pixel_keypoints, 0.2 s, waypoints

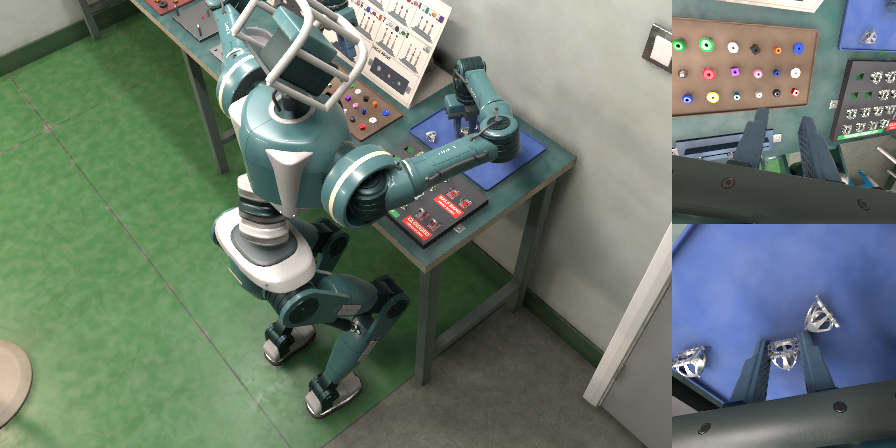R 349 -253 1861, 7 62 78, 98 -18 6, 28. L 34 -462 1826, 26 79 56, 42 43 -80, 30. Base. Camera 1343, -7 -62 -78

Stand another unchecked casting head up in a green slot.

R631302488620354490634350490 L513182485530250484521245484 B500500500
